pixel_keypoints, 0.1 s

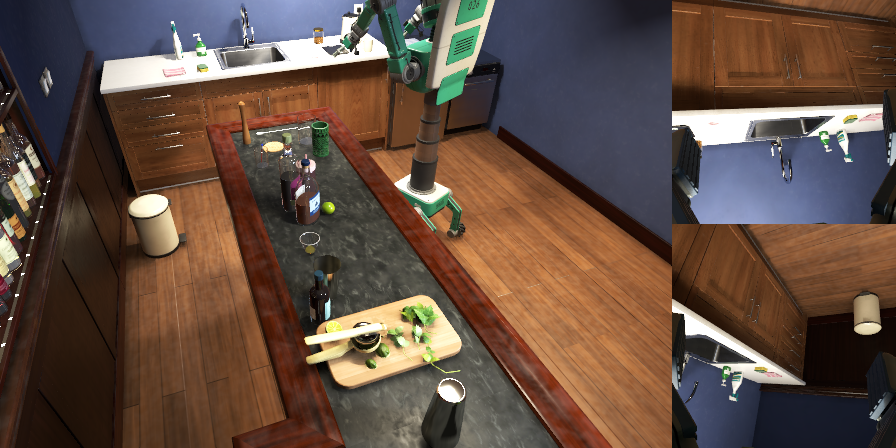R 398 -1155 2819, -57 53 62, -27 60 -76, 116. L 36 -1003 2635, -45 32 83, -72 43 -55, 116. Base. Camera 2069, -1 -78 -62

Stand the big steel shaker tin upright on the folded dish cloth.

R574203500563222500560231500 L515226500497249500513242500 B472524516
